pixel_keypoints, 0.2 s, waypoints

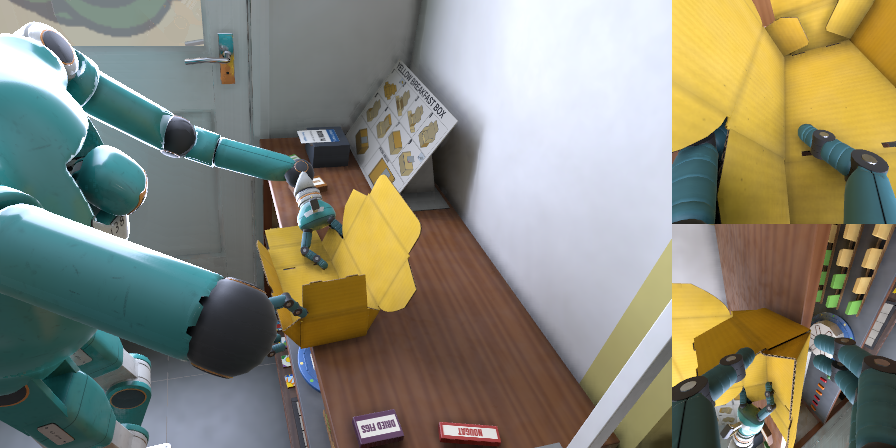R -88 189 905, 68 29 67, -59 77 26, 60, tips 0 -39 146, 12 38 146, -12 38 147. L -7 82 1128, 35 87 -34, -94 34 -8, 33, tips 0 23 143, 12 -28 147, -12 -26 146. Base. Camera 1533, 8 -79 -61

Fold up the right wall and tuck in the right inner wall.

R399636502463631503440674501t500502499i500500500m500500500 L477489508482564511507551511t500506502i500503499m500500500 B500500500
